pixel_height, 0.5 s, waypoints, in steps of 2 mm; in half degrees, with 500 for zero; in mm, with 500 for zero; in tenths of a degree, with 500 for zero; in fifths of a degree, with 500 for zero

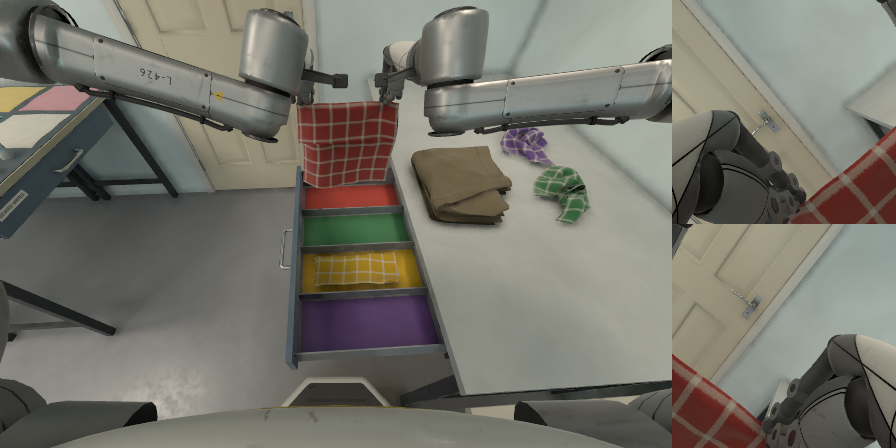R 112 259 557, -3 91 41, -16 -41 90, 0, tips 18 45 134, 25 52 135, 7 53 136, -11 52 131. L -66 259 544, -3 91 41, -2 41 -91, 0, tips 19 -53 132, 27 -58 137, 6 -48 133, -11 -52 132. Base. Head 0 52. Camera 1375, 0 79 62, 100 0 0

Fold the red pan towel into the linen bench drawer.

R387106546495500500501t503529486i495482492m498490494r500500500 L308110545496500500500t502478488i493523490m500504498 B500500500
